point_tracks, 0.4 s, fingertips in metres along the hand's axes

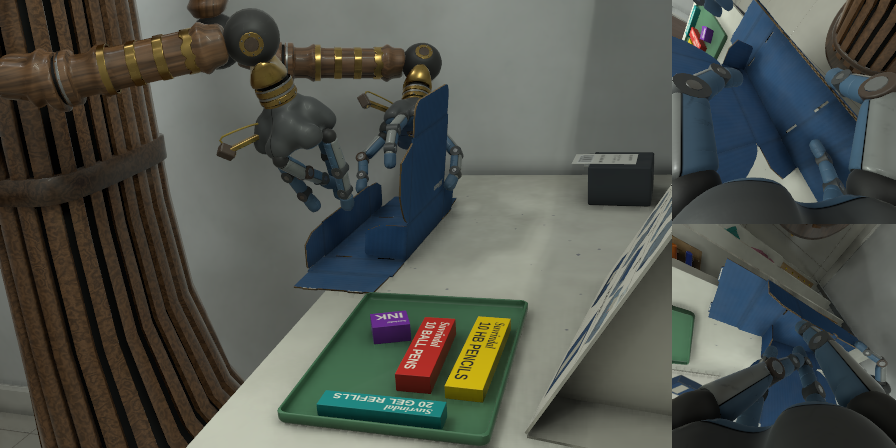R -17 -43 1250, 37 80 47, 45 -60 66, 0, tips 0 28 161, 32 5 190, -1 36 190, -32 4 190. L 129 -76 1457, -16 89 -42, -92 3 40, 152, tips 0 86 179, 85 0 179, 0 -86 178, -77 0 177. Base. Camera 1254, -9 -95 -30
0: (295.0, 132.8, 1.194)
1: (321.6, 200.1, 1.243)
2: (327.3, 193.0, 1.256)
3 thumb: (0.000, 0.028, 0.161)
4 index: (0.032, 0.005, 0.190)
5 middle: (-0.001, 0.036, 0.190)
6 ring: (-0.032, 0.004, 0.190)
10: (411.2, 129.2, 1.508)
11: (361.3, 184.9, 1.491)
12: (448.2, 180.6, 1.423)
13 thumb: (0.000, 0.086, 0.179)
14 index: (0.085, 0.000, 0.179)
15 middle: (0.000, -0.086, 0.178)
16 ring: (-0.077, 0.000, 0.177)
base: (0.000, 0.000, 0.000)

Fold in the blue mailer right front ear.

0: (288.9, 165.1, 1.185)
1: (308.4, 234.2, 1.234)
2: (315.8, 227.5, 1.246)
3 thumb: (0.000, 0.029, 0.159)
5 middle: (-0.001, 0.032, 0.190)
6 ring: (-0.032, 0.003, 0.190)
10: (409.7, 136.1, 1.515)
11: (359.8, 190.1, 1.494)
12: (445.1, 187.1, 1.428)
13 thumb: (0.000, 0.084, 0.180)
15 middle: (0.000, -0.084, 0.179)
16 ring: (-0.131, 0.006, 0.163)
